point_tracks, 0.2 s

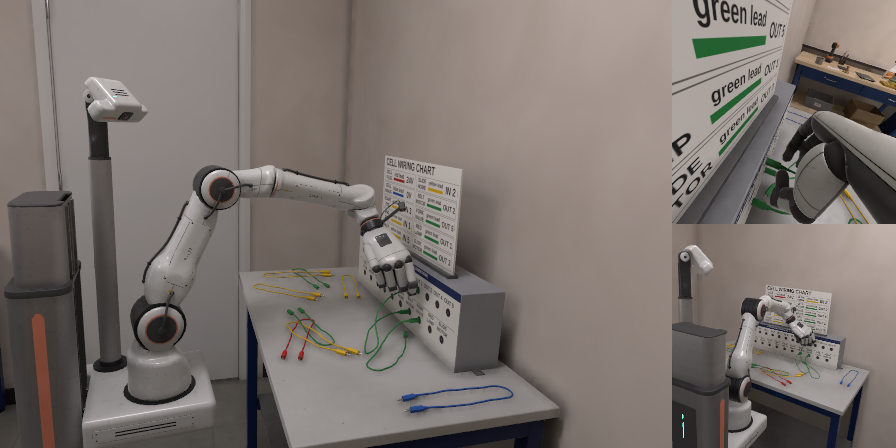R 195 191 1337, 29 92 28, 24 21 -95, 6, tips 24 47 154, 25 87 156, 9 61 97, -14 59 83, -31 58 76. Base. Camera 573, 4 -98 -20
0: (394.7, 253.0, 1.304)
1: (404.1, 290.6, 1.349)
2: (407.7, 293.8, 1.324)
3: (0.024, 0.047, 0.154)
4: (0.025, 0.087, 0.156)
5: (0.009, 0.061, 0.097)
6: (-0.014, 0.059, 0.083)
7: (-0.031, 0.058, 0.076)
base: (0.000, 0.000, 0.000)

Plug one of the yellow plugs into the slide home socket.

0: (392.4, 253.2, 1.300)
1: (402.1, 290.6, 1.346)
2: (405.8, 293.9, 1.321)
3: (0.024, 0.047, 0.155)
5: (0.009, 0.062, 0.104)
6: (-0.014, 0.058, 0.089)
7: (-0.031, 0.057, 0.081)
